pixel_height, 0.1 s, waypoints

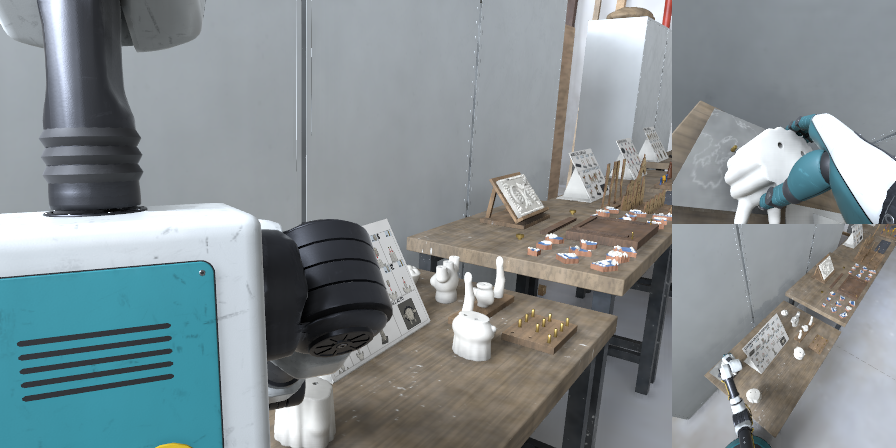R -228 438 1074, -9 99 10, -62 -13 77, 92, tips 16 1 126, 21 108 122, 4 107 125, -12 106 122, -28 106 101. Base. Camera 585, 0 22 97, 100 -1 0

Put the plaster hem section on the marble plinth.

R221309150500501500485t498526501i499489503m500490501r502496501 B500501500
